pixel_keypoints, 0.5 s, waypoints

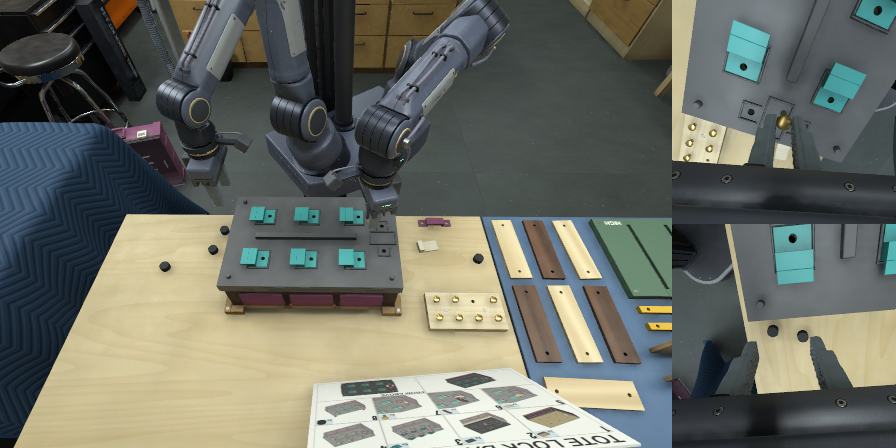R -257 -75 760, 2 59 81, -1 81 -59, 50. L 76 -13 712, 1 59 80, -25 -78 58, 14. Base. Camera 770, -1 -59 -81

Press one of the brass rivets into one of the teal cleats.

R367389502388432502381467502 L484408554485459545485474550 B500500500
